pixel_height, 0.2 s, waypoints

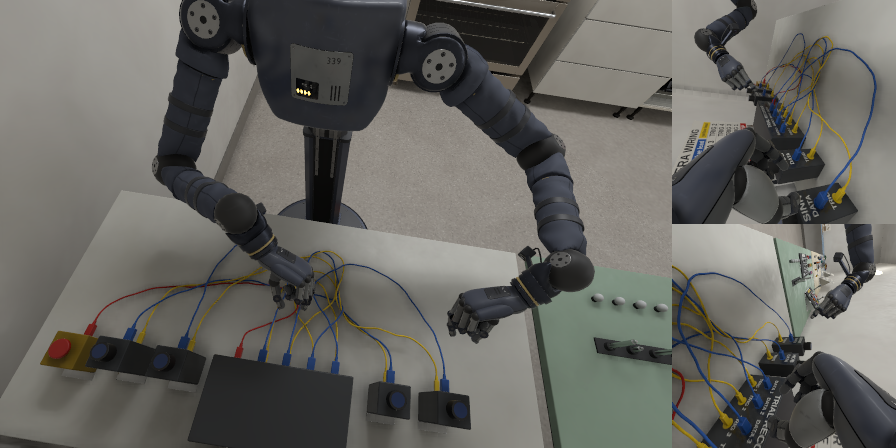R -43 659 176, -2 77 -64, 100 -1 -4, 18, tips 15 24 124, 15 70 125, 6 44 74, -10 41 65, -21 39 59. L 309 657 121, -14 80 -58, 97 0 -24, 17, tips 15 -24 124, 15 -70 125, 6 -43 74, -10 -41 66, -22 -39 59. Base. Camera 850, 6 87 49, 100 -7 0

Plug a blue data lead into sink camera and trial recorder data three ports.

R293295201501500500500t500500500i500500500m500500500r500500500l500500499 L465325203500500500499t500501500i500500500m500500500r500501500l500500500 B500500500
